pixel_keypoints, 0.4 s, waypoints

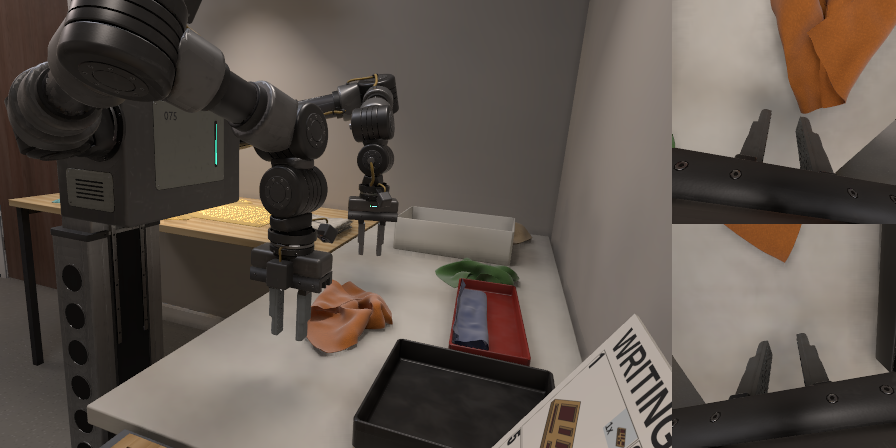R -70 155 666, -5 97 22, 92 13 -36, 30. L 79 60 1037, -5 98 21, -100 -6 3, 30. Base. Camera 1161, 5 -97 -22

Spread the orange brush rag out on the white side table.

R455544537448652538483650557 L546476465519547466543557468 B500500500
